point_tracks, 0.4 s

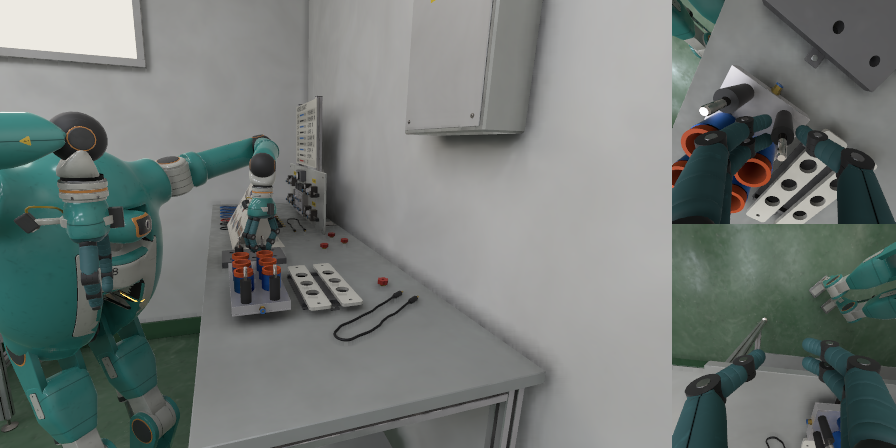R -375 106 556, -4 97 24, -48 -23 85, 40, tips 0 -29 146, 12 28 147, -12 28 147. L -215 67 1029, -5 98 20, 63 -12 76, 25, tips 0 21 145, 12 -21 146, -12 -20 146. Base. Camera 390, 2 -98 -22
0: (86.7, 215.8, 0.528)
1: (94.6, 297.9, 0.531)
2: (98.1, 283.1, 0.581)
3: (0.000, -0.029, 0.146)
4: (0.012, 0.028, 0.147)
5: (-0.012, 0.028, 0.147)
10: (261.5, 205.2, 1.006)
11: (267.3, 244.6, 1.046)
12: (255.1, 247.3, 1.012)
13: (0.000, 0.021, 0.145)
14: (0.012, -0.021, 0.146)
15: (-0.012, -0.020, 0.146)
base: (0.000, 0.000, 0.000)

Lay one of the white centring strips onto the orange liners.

0: (86.6, 215.7, 0.528)
1: (94.6, 297.9, 0.531)
2: (98.1, 283.0, 0.582)
10: (264.1, 180.5, 0.988)
11: (269.9, 221.7, 1.026)
12: (257.4, 223.2, 0.998)
13: (0.000, 0.020, 0.145)
14: (0.012, -0.019, 0.146)
15: (-0.012, -0.020, 0.147)
